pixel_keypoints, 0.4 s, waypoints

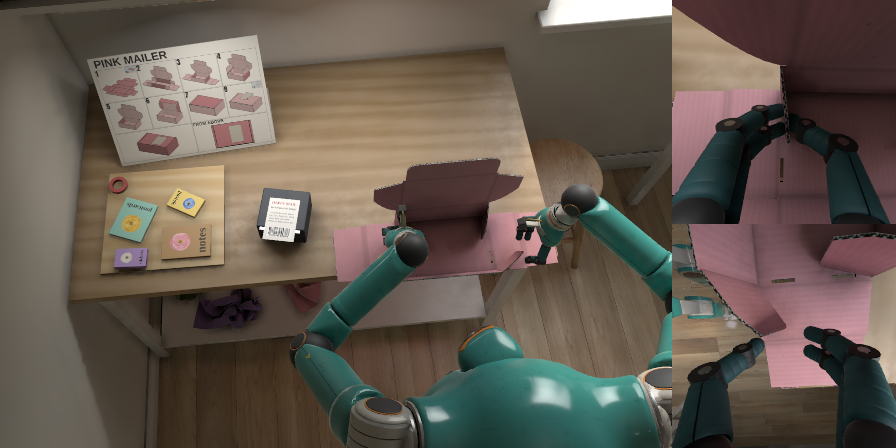R 462 56 1552, -21 45 87, -7 -89 44, 43, tips 0 -31 146, 12 30 147, -12 30 147. L 157 23 1577, 0 -14 99, 100 -6 0, 0, tips 0 9 144, 12 -6 146, -12 -3 146. Base. Camera 2286, -3 -44 -90

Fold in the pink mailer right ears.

R696492497675543498670504498t500497500i500502500m500502500 L567526505566515505558516505t500472482i500522488m500526483 B500500500
